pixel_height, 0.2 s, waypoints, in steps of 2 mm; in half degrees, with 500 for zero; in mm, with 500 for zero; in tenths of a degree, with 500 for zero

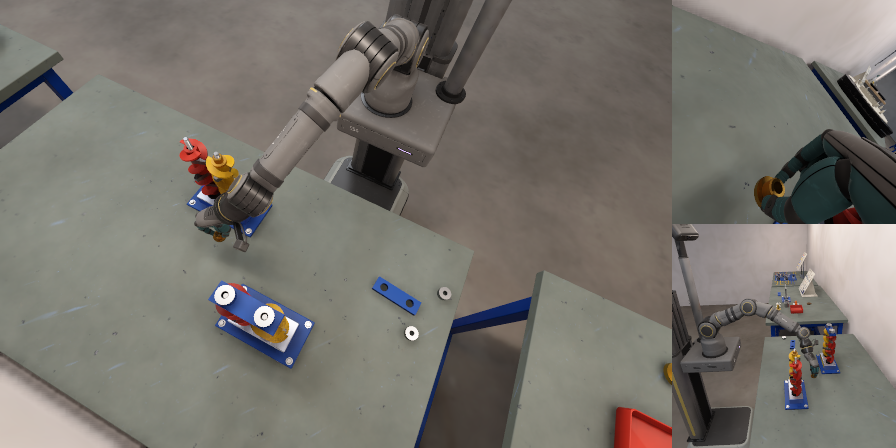R -222 662 273, 0 100 0, -99 0 14, 6, tips 13 27 104, 13 54 105, 5 36 57. Base. Camera 1502, 7 90 42, 100 -8 0

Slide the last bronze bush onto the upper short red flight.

R196218454500484500494t501505499i500496499m500500499 B500500500
